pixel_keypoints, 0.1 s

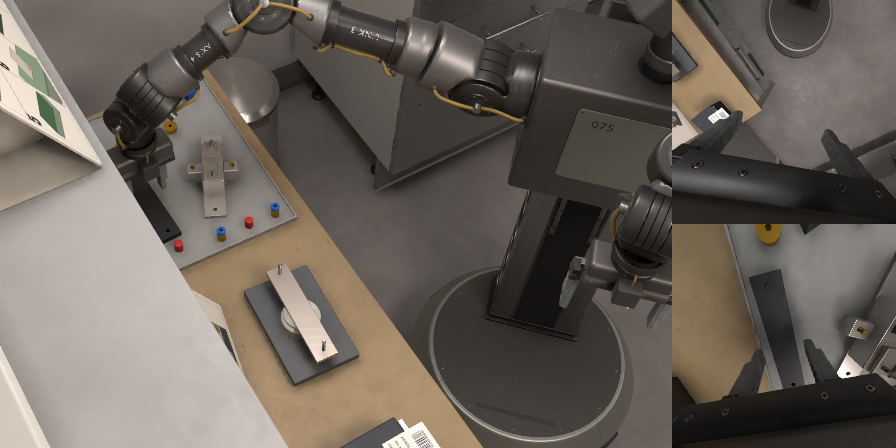R -347 -64 1796, -5 57 82, 83 -43 35, 54. L 377 116 1357, -5 57 82, 97 24 -11, 110. Base. Camera 1502, 5 -57 -82

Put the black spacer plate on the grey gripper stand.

R304391505293465505328440505 L796554500 B500500500
